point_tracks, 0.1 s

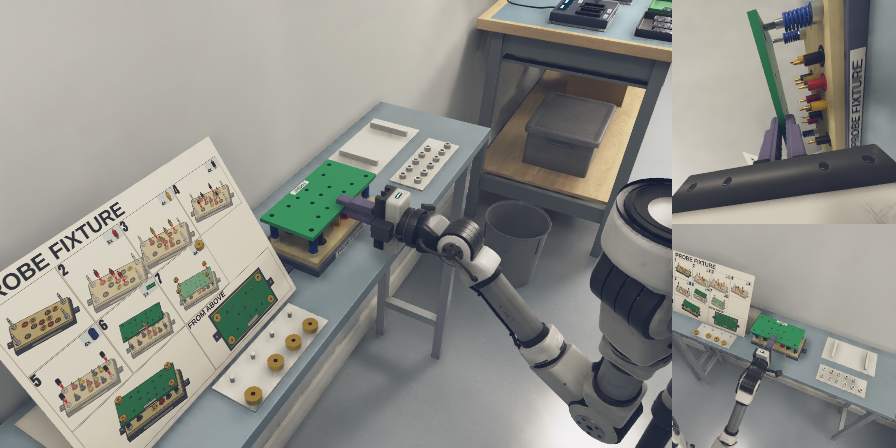R 15 -36 1062, -86 -30 41, 1 79 61, 8. Base. Camera 710, -1 -79 -61
0: (402.8, 223.1, 1.013)
1: (343.3, 197.2, 1.053)
2: (343.4, 209.5, 1.070)
base: (0.000, 0.000, 0.000)

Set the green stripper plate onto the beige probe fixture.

0: (402.8, 223.9, 1.014)
1: (343.4, 194.7, 1.050)
2: (343.4, 213.1, 1.075)
